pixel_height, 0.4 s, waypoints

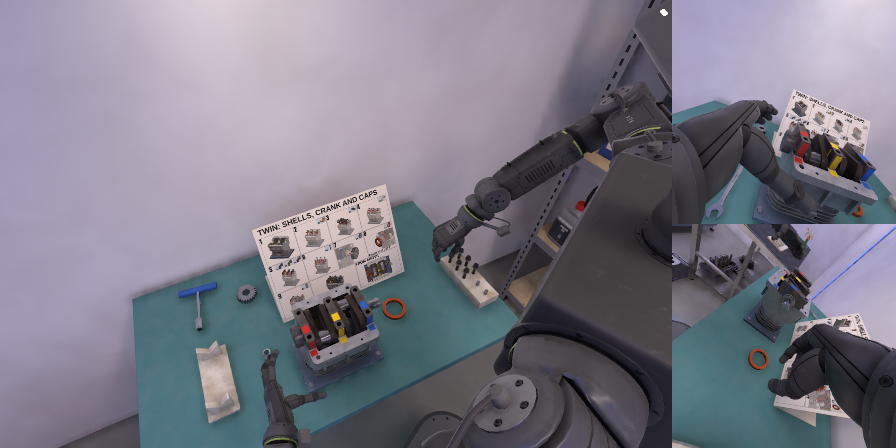R 255 757 603, -1 100 0, -95 -1 -32, 15, tips 12 20 104, 13 58 105, 5 37 62, -8 34 56, -18 33 50. L -106 749 302, 51 36 78, 78 20 -59, 81, tips 12 25 95, 18 -104 95, 3 -104 96, -10 -104 93, -24 -101 75. Base. Camera 976, -3 72 70, 100 4 0

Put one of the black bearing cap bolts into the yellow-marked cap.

R468259120500510500501t501500500i500500500m500500501r500500500l500500500 L299371227t501501499i500500500m500499500l500500501
